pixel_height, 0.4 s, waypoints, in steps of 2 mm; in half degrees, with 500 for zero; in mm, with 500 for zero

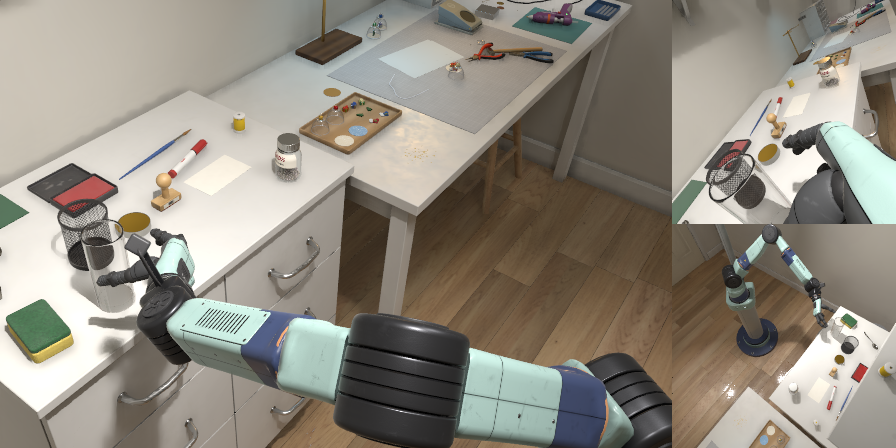R -273 733 778, -77 42 47, 52 0 86, 96, tips 15 -12 123, 23 105 125, 6 106 125, -10 40 66, -21 39 60. Camera 1662, 3 64 77, 100 -5 0

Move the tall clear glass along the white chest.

R108256451500500500499t500499500i500502500m500500500l500500500
